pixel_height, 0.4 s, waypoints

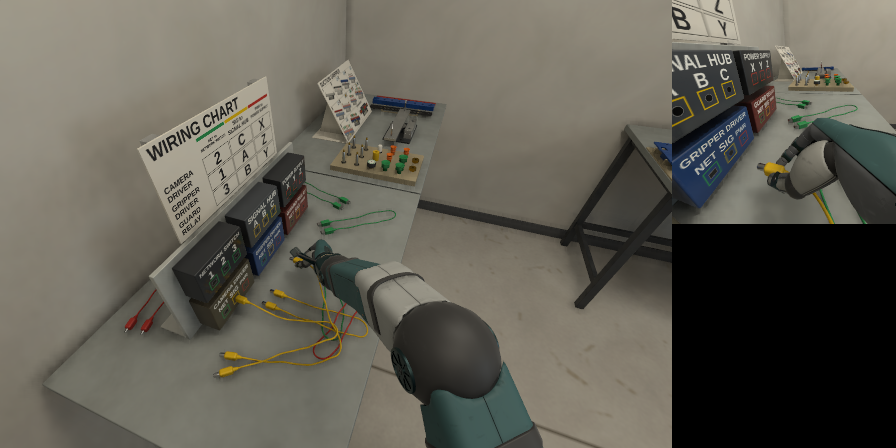R -95 645 582, -65 72 26, 39 3 92, 3, tips 16 34 124, 16 59 125, 6 45 63. Base. Head 46 41. Camera 710, 0 66 75, 100 0 0

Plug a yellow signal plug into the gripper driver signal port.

R291253054495502503498t505534484i507467482m500500500 B500500500
